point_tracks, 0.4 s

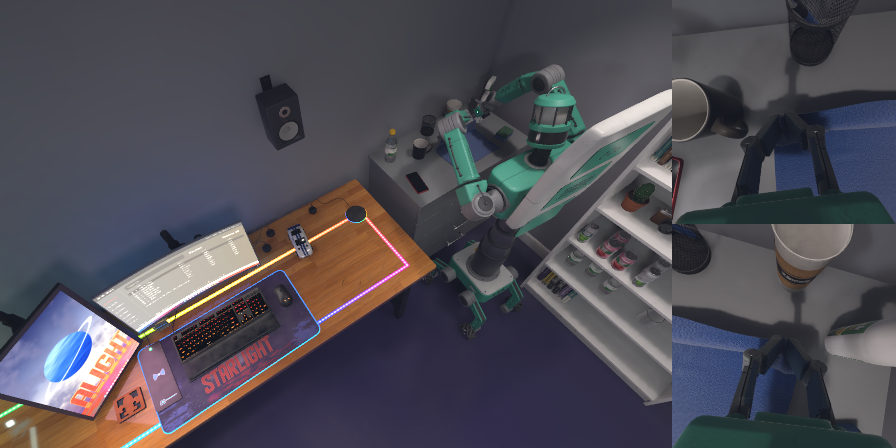R 797 -625 2049, -23 15 96, 83 -49 28, 5. L 596 -498 1978, -28 19 94, 75 -58 34, 6. Base. Camera 1581, -6 -57 -82
0: (482.7, 107.7, 1.934)
1: (468.2, 118.2, 2.046)
2: (471.3, 116.4, 2.053)
10: (451.9, 126.3, 1.865)
11: (440.8, 134.7, 1.982)
12: (437.9, 136.9, 1.973)
base: (0.000, 0.000, 0.000)

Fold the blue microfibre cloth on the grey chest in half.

0: (496.4, 116.9, 1.889)
1: (481.0, 127.1, 2.001)
2: (483.9, 125.4, 2.008)
10: (465.0, 136.3, 1.818)
11: (452.5, 144.7, 1.934)
12: (450.2, 146.5, 1.927)
